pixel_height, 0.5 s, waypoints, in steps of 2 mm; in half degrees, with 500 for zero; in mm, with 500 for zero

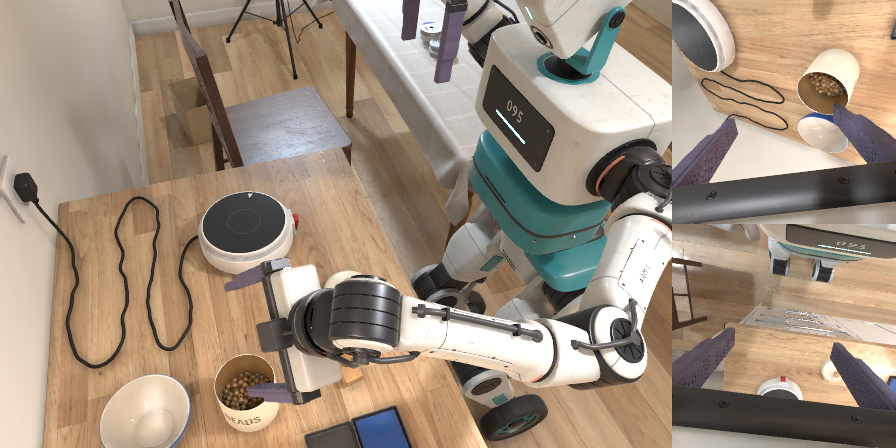R 147 452 781, 0 100 0, 29 0 -96, 128. L -117 609 342, -56 76 34, 25 54 -80, 128. Camera 1689, 0 75 66, 100 0 0

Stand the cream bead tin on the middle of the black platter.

R424051619 L231339540461502487500
